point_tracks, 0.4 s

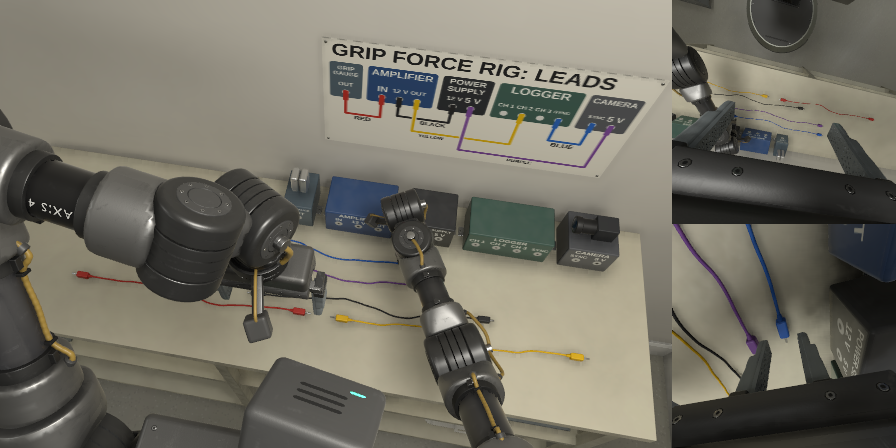R 185 78 1301, 26 50 83, 19 -87 46, 32. L -81 93 732, 1 47 88, -98 -15 9, 110. Base. Camera 1235, -1 -47 -88
0: (408.5, 231.4, 1.202)
1: (415.1, 267.7, 1.289)
2: (418.0, 247.1, 1.313)
10: (259.5, 255.8, 0.627)
11: (221.7, 287.5, 0.738)
12: (321.1, 304.3, 0.727)
base: (0.000, 0.000, 0.000)

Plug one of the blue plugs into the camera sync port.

0: (408.8, 236.7, 1.221)
1: (415.2, 272.7, 1.307)
2: (418.3, 251.1, 1.333)
10: (259.6, 255.9, 0.627)
11: (221.8, 287.6, 0.738)
12: (321.3, 304.3, 0.727)
